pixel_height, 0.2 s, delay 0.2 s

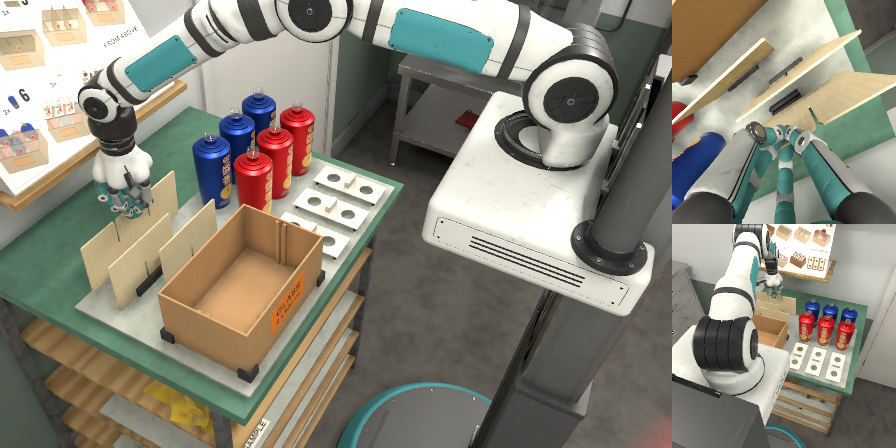R -339 808 857, 0 100 0, -89 0 45, 6, tips 0 -7 146, 5 0 149, 5 12 145, -6 12 145, -6 0 149. Base. Camera 967, 4 69 72, 100 -6 0

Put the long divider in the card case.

R129178240500500500525t500528476i458512457m480468466r520468467l542512457 B500500500
